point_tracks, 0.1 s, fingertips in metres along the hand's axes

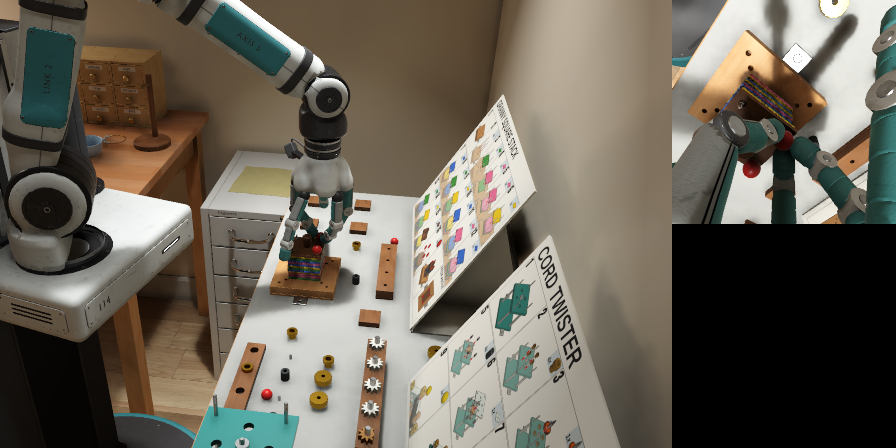R -26 14 1132, -3 87 50, 94 19 -28, 10, tips 0 -13 146, 98 -32 141, 7 11 147, -8 10 147, -89 -29 145. Base. Camera 658, 3 -87 -49
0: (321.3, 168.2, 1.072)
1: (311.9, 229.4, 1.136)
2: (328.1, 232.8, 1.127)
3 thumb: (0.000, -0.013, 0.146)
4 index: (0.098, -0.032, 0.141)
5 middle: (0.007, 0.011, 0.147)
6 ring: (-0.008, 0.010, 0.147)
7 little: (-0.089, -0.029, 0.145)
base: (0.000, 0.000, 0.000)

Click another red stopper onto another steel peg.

0: (321.3, 168.4, 1.072)
1: (314.6, 230.1, 1.135)
2: (325.4, 232.4, 1.129)
3 thumb: (0.000, -0.004, 0.141)
4 index: (0.100, -0.032, 0.139)
5 middle: (0.003, 0.004, 0.142)
6 ring: (-0.002, 0.004, 0.143)
7 little: (-0.091, -0.029, 0.144)
